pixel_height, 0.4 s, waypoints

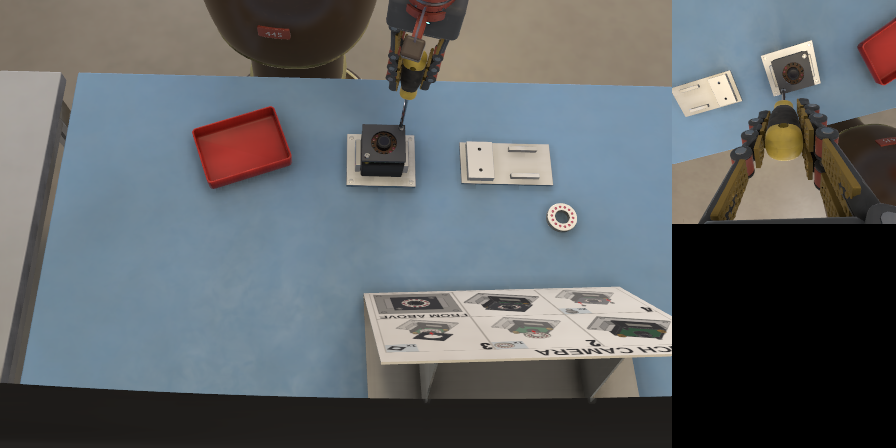R 120 793 530, 0 100 0, -97 -1 25, 30. Base. Camera 1029, 1 94 35, 100 -1 0

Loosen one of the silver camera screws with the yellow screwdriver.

R412070242500587500470 B500500500
